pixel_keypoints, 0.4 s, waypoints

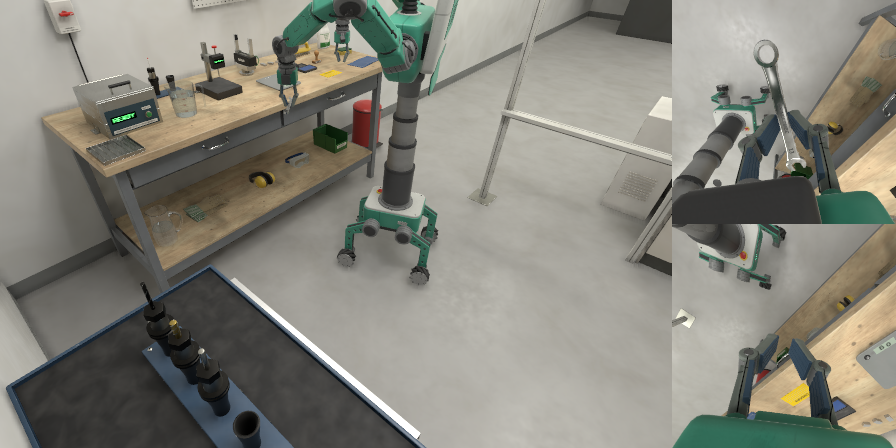R 30 -842 2006, -1 78 63, -98 -14 15, 17. L -185 -480 1560, -1 78 63, -100 -5 5, 14. Base. Camera 1694, 1 -78 -63

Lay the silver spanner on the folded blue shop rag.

R505216500508254500501253500 L451273500451319500455319500 B496370444
